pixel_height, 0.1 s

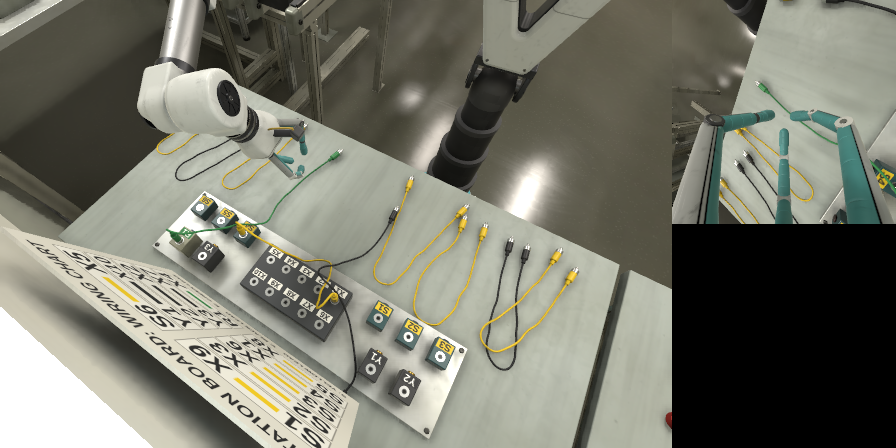R -95 582 458, 30 89 35, -58 46 -68, 25, tips 0 -22 199, 15 9 199, -15 9 199. Base. Camera 688, -2 89 46, 100 2 0

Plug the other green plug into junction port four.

R312156087518501485501t500500500i500500500m500500500 B500500500
